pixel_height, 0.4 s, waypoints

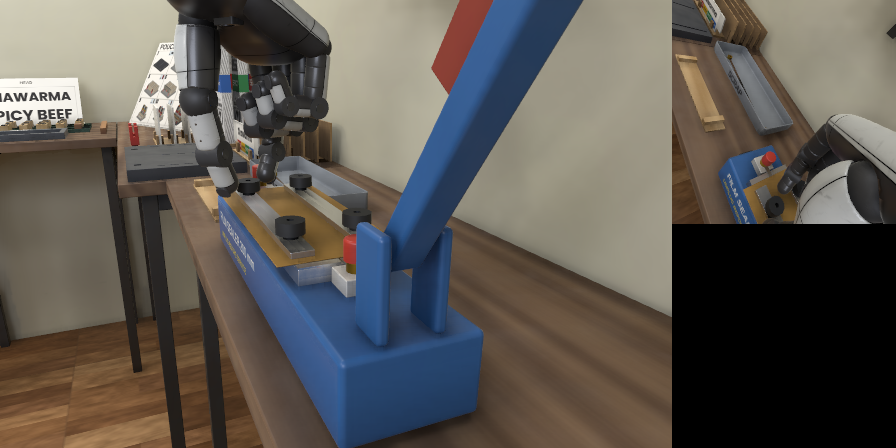R -86 100 485, 0 100 0, 55 0 84, 18, tips 22 39 177, 21 94 178, 9 62 105, -14 57 94, -30 55 85. Base. Camera 205, 0 31 95, 100 0 0

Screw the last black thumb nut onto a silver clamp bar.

R247172101500500500498t500503500i500498500m500500500r500500499l500500500 B500500500
